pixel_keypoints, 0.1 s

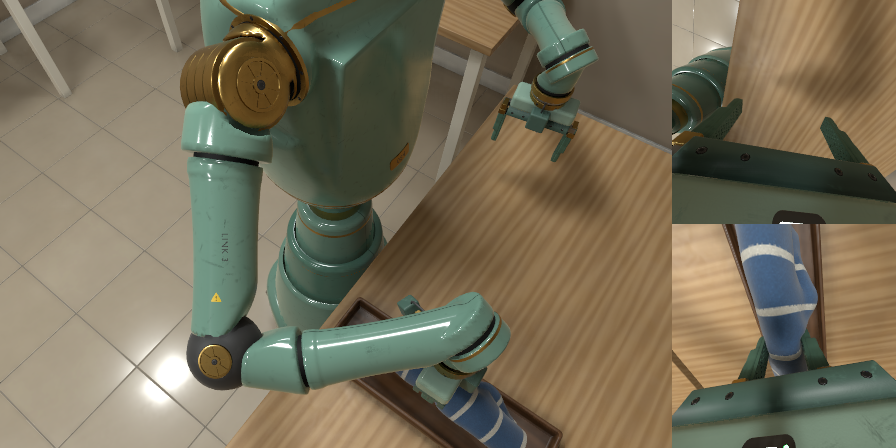R 155 238 758, 0 54 84, 59 -68 44, 43. L 375 -159 990, -1 54 84, 89 39 -24, 110. Base. Camera 878, 0 -54 -84

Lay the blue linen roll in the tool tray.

R613695508590758508608712505 L709311500 B500500500
